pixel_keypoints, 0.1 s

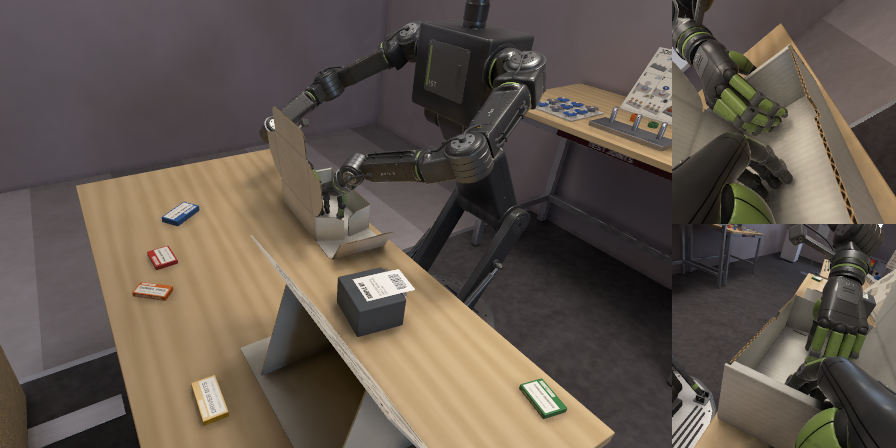R -71 -114 1489, 34 77 54, 48 36 -80, 70, tips 15 4 124, 21 89 125, 4 89 125, -13 90 122, -28 92 108. L -13 -29 1375, -5 83 55, 61 46 -64, 44, tips 15 -17 124, 21 -73 126, 4 -78 127, -13 -72 122, -28 -74 110. Base. Camera 729, 3 -85 -53

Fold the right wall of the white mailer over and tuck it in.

R462393495472435496484447495t500500500i500500500m500500500r500500500l500499500 L500441506505502503490486507t499504501i500502500m500503500r500500500l500500500 B500500500
